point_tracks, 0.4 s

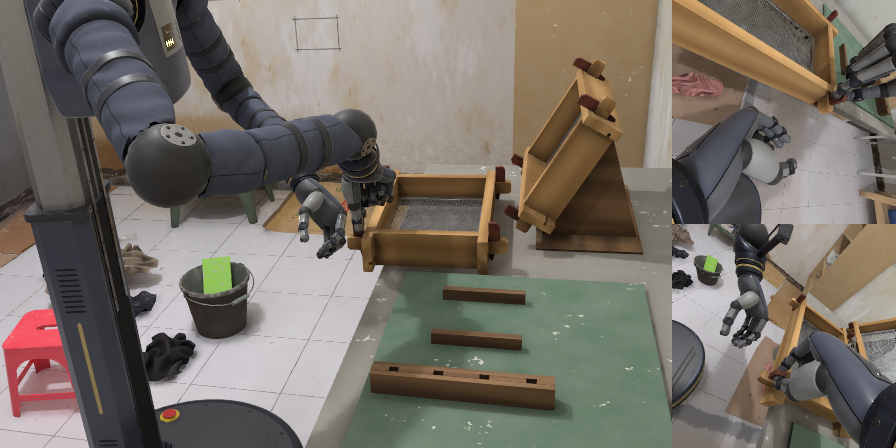R 40 -3 1268, 3 89 46, 26 -45 85, 0, tips 15 37 124, 16 55 125, 7 45 63, -10 43 56, -22 42 51. L -36 30 1369, -25 72 -65, -90 -42 -12, 24, tips 15 -27 124, 21 -67 125, 4 -66 125, -13 -67 122, -28 -69 109. Camera 1413, -8 -91 -41
0: (358.0, 154.0, 1.212)
1: (357.9, 224.1, 1.259)
2: (360.7, 218.6, 1.276)
3: (0.015, 0.037, 0.124)
4: (0.016, 0.055, 0.125)
5: (0.007, 0.045, 0.063)
6: (-0.010, 0.043, 0.056)
7: (-0.022, 0.042, 0.051)
10: (331.7, 193.3, 1.447)
11: (303.6, 234.6, 1.366)
12: (325.9, 244.9, 1.371)
13: (0.015, -0.027, 0.124)
14: (0.021, -0.067, 0.125)
15: (0.004, -0.066, 0.125)
16: (-0.013, -0.067, 0.122)
17: (-0.028, -0.069, 0.109)

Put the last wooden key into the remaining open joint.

0: (358.1, 155.3, 1.213)
1: (358.0, 225.3, 1.259)
2: (360.9, 219.7, 1.277)
3: (0.015, 0.036, 0.124)
4: (0.016, 0.056, 0.125)
